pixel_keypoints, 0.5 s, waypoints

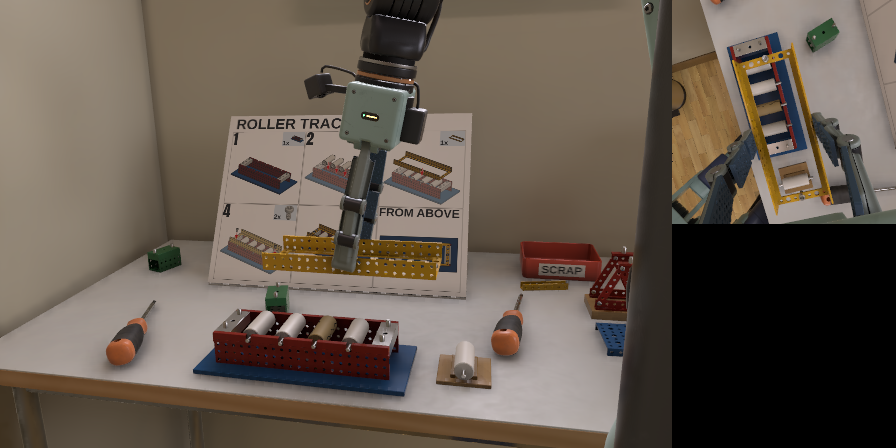R 22 21 691, -17 94 30, 25 -26 93, 73. Base. Camera 347, -3 -97 -26

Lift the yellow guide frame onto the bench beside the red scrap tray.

R692347563668501571667478547 B500500500
